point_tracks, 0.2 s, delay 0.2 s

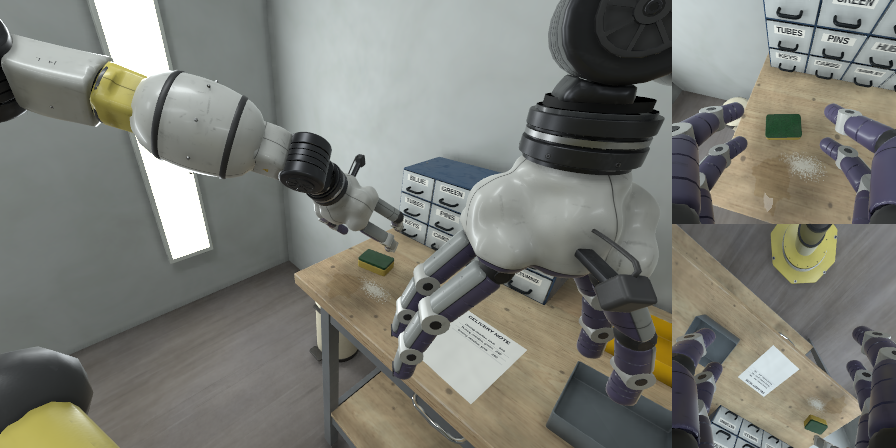R 198 154 372, 0 88 48, -99 -6 11, 202, tips 29 -117 235, 29 116 235, -29 116 235, -29 -116 235. L 90 10 841, 43 35 83, 79 29 -53, 120, tips 29 73 235, 29 -73 235, -29 -73 235, -29 73 235. Camera 572, 0 -88 -48
0: (530.4, 270.6, 0.314)
1: (600.9, 361.6, 0.359)
2: (406.1, 341.5, 0.384)
3: (0.029, -0.117, 0.235)
4: (0.029, 0.116, 0.235)
5: (-0.029, 0.116, 0.235)
6: (-0.029, -0.116, 0.235)
10: (351.0, 209.4, 0.741)
11: (391.1, 234.6, 0.803)
12: (347.1, 219.3, 0.878)
13: (0.029, 0.073, 0.235)
14: (0.029, -0.073, 0.235)
15: (-0.029, -0.073, 0.235)
16: (-0.029, 0.073, 0.235)

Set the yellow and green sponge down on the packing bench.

done
